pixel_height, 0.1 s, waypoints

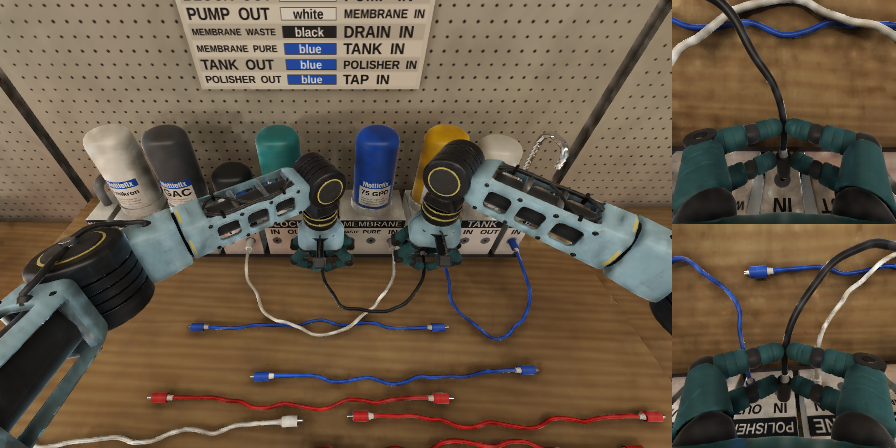R 165 478 369, 0 100 3, -100 0 7, 1, tips 19 -8 109, 19 10 109, -19 13 108, -19 -13 108. L -28 516 394, 0 100 2, -100 0 0, 1, tips 19 8 109, 19 -9 109, -19 -14 108, -19 13 108. Base. Head 0 45. Camera 569, 0 71 71, 100 0 0

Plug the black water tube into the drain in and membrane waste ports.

R420262088501499500499t500503498i500496497m500497498r500504498 L321264047501502500499t500498498i500504497m500503498r500497498 B500500500 E500499
